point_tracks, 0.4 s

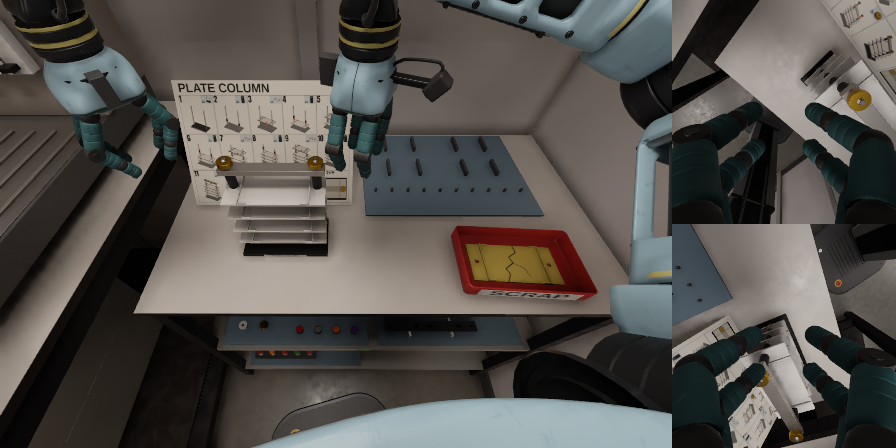R 33 -99 392, 0 60 80, -38 74 -55, 34, tips 18 -25 131, 19 25 131, -19 25 131, -19 -25 131. L -271 -100 394, 0 60 80, 72 -55 41, 34, tips 18 25 131, 19 -25 131, -19 -25 131, -19 25 131. Base. Camera 575, 0 -60 -80
0: (365.4, 63.3, 0.296)
1: (364.2, 142.1, 0.407)
2: (351.5, 165.0, 0.377)
3: (0.018, -0.025, 0.131)
4: (0.019, 0.025, 0.131)
5: (-0.019, 0.025, 0.131)
6: (-0.019, -0.025, 0.131)
10: (83.0, 63.2, 0.297)
11: (163.3, 144.3, 0.405)
12: (125.3, 161.2, 0.383)
13: (0.018, 0.025, 0.131)
14: (0.019, -0.025, 0.131)
15: (-0.019, -0.025, 0.131)
16: (-0.019, 0.025, 0.131)
base: (0.000, 0.000, 0.000)

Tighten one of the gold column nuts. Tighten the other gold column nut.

done
